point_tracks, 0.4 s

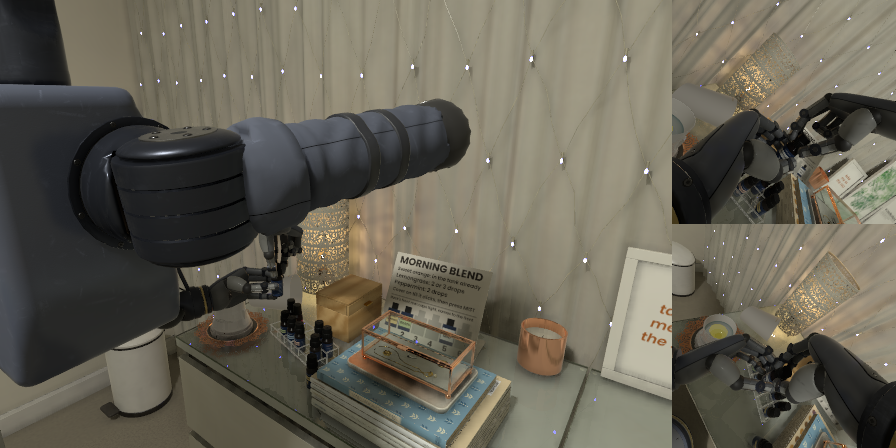R -126 97 872, 1 96 28, 16 -28 95, 13, tips 15 34 124, 24 62 125, 5 62 125, -10 41 62, -21 40 55. L -129 124 883, 99 2 -15, -15 35 -92, 18, tips 15 -29 124, 20 -62 126, 3 -61 124, -12 -59 121, -28 -58 109. Base. Camera 545, -1 -96 -28
0: (272.3, 213.8, 0.838)
1: (272.7, 272.1, 0.856)
2: (277.2, 266.1, 0.887)
3: (0.015, 0.034, 0.124)
4: (0.024, 0.062, 0.125)
5: (0.005, 0.062, 0.125)
6: (-0.010, 0.041, 0.062)
7: (-0.021, 0.040, 0.055)
10: (220.7, 278.9, 0.902)
11: (271.5, 285.6, 0.866)
12: (276.6, 277.0, 0.901)
13: (0.015, -0.029, 0.124)
14: (0.020, -0.062, 0.126)
15: (0.003, -0.061, 0.124)
16: (-0.012, -0.059, 0.121)
17: (-0.028, -0.058, 0.109)
base: (0.000, 0.000, 0.000)

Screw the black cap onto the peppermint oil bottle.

0: (272.4, 213.7, 0.839)
1: (272.9, 270.7, 0.863)
2: (277.1, 267.1, 0.882)
3: (0.018, 0.061, 0.112)
4: (0.021, 0.047, 0.120)
5: (0.005, 0.048, 0.118)
6: (-0.010, 0.042, 0.058)
7: (-0.021, 0.041, 0.052)
10: (220.7, 279.1, 0.901)
11: (272.6, 284.0, 0.872)
12: (275.7, 278.7, 0.894)
13: (0.016, -0.063, 0.109)
14: (0.020, -0.041, 0.118)
15: (0.005, -0.052, 0.120)
16: (-0.011, -0.055, 0.120)
